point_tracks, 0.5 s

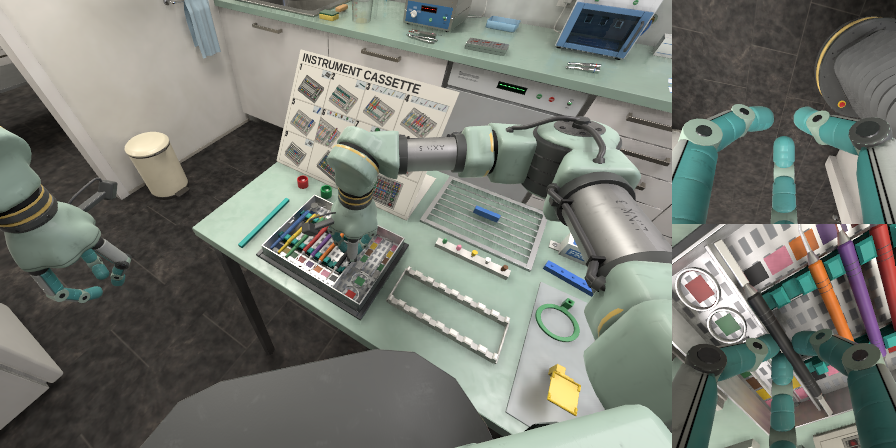R 33 56 647, 0 67 75, 5 -75 66, 9, tips 0 -12 146, 14 7 147, -9 3 146. L -362 88 479, 0 66 76, 99 -12 10, 20, tips 0 18 146, 16 -9 147, -15 -9 147. Base. Head -11 49. Camera 562, 0 -66 -75
0: (353.4, 209.6, 0.557)
1: (350.7, 255.1, 0.637)
2: (351.0, 243.9, 0.657)
3: (0.000, -0.012, 0.146)
4: (0.014, 0.007, 0.147)
5: (-0.009, 0.003, 0.146)
10: (47.4, 230.1, 0.388)
11: (115.7, 277.5, 0.481)
12: (88.6, 281.0, 0.477)
13: (0.000, 0.018, 0.146)
14: (0.016, -0.009, 0.147)
15: (-0.015, -0.009, 0.147)
base: (0.000, 0.000, 0.000)
head: (-0.199, 0.848)

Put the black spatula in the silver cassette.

0: (353.0, 210.0, 0.558)
1: (350.5, 253.6, 0.641)
2: (350.7, 245.9, 0.654)
3: (0.000, -0.011, 0.146)
4: (0.009, 0.004, 0.145)
5: (-0.005, 0.004, 0.145)
10: (47.4, 230.1, 0.388)
11: (115.8, 277.6, 0.481)
12: (88.3, 281.1, 0.477)
13: (0.000, 0.019, 0.147)
14: (0.015, -0.009, 0.146)
